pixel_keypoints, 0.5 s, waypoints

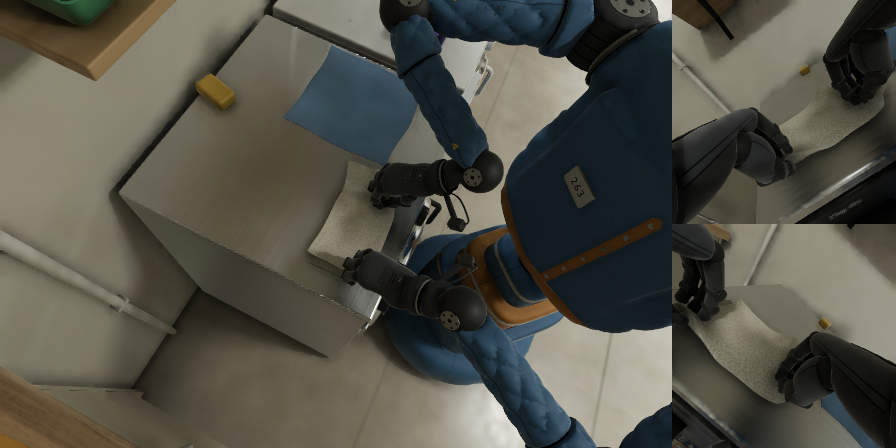R 102 -43 841, -19 35 92, -93 -36 -5, 0, tips 17 47 119, 24 55 123, 6 55 122, -13 56 121. L 54 90 776, -28 17 94, 82 55 15, 8, tips 17 -35 124, 25 -60 125, 6 -60 125, -13 -57 121. Camera 1618, 9 -39 -92

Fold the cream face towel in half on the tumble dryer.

R567428500t504518492i499484494m500494499r500496500 L552561499531572499522564500t500493499i499511500m500511500r501508500
